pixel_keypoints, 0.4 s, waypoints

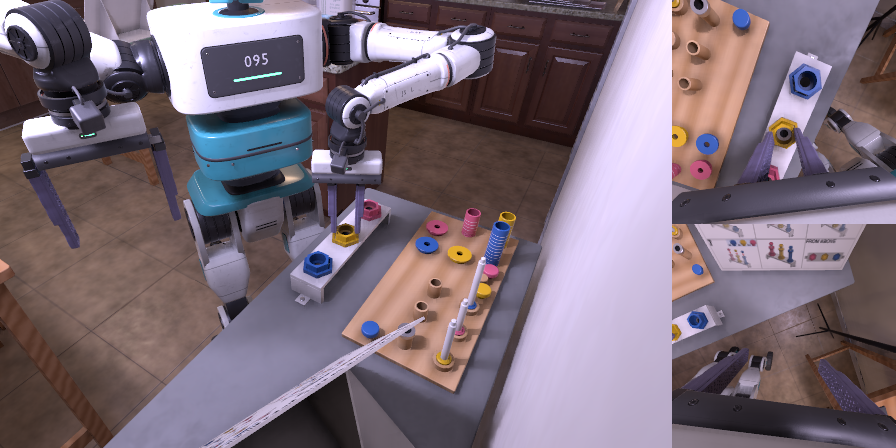R -308 -1 611, 0 78 62, -89 29 -36, 128. L 20 3 873, 0 78 62, -100 -2 3, 38. Base. Camera 626, 0 -78 -62

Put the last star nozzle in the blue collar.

R261389501 L516427461499502464530503464 B500500500
